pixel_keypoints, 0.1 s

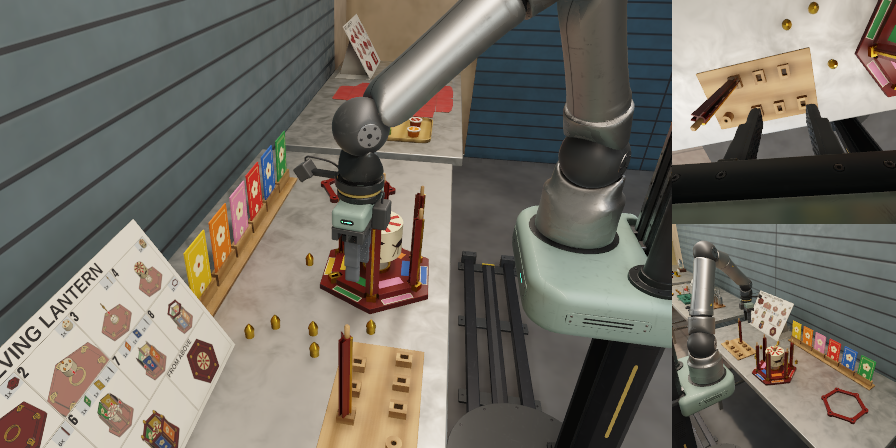R 34 62 789, 0 86 52, 33 -49 81, 43. Base. Camera 1514, 0 -86 -52

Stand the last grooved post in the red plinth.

R520465477514587477522550481
